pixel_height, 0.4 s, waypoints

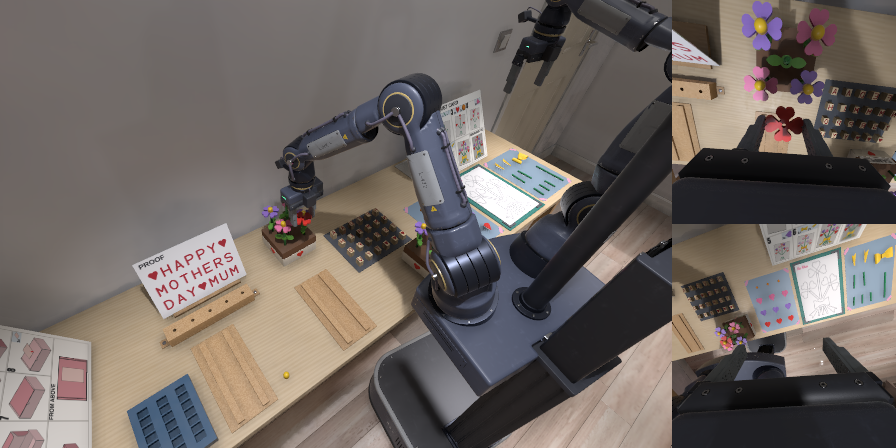R 539 402 936, 0 100 0, 89 0 45, 110. L -64 716 702, 0 100 0, 78 0 63, 52. Base. Camera 924, 3 73 69, 100 -4 0

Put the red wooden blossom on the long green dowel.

R523083522 L282181279500500500494 B500500500
